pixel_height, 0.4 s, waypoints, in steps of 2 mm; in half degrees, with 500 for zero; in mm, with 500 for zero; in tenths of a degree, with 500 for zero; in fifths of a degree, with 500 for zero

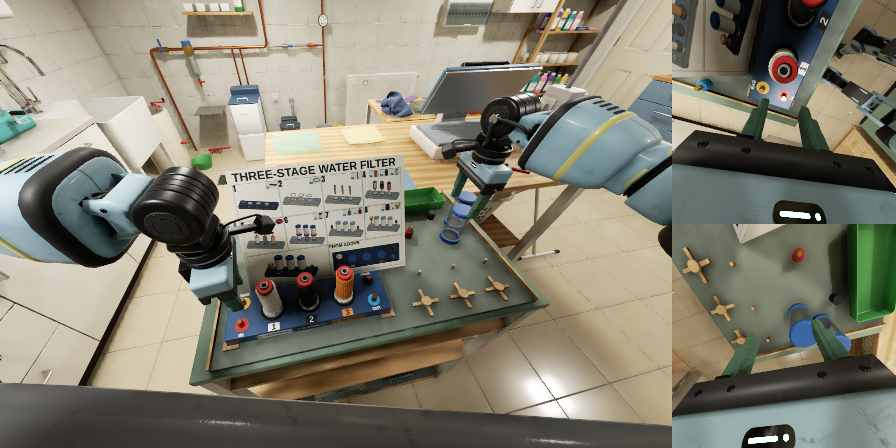R 323 360 438, 0 100 -1, -11 1 99, 74. L -183 379 202, 0 100 0, 32 0 -95, 42. Base. Head 3 45. Camera 1395, 0 71 71, 100 0 0

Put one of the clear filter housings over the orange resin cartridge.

R468201506501476500500 L235291508499500500500 B500500500
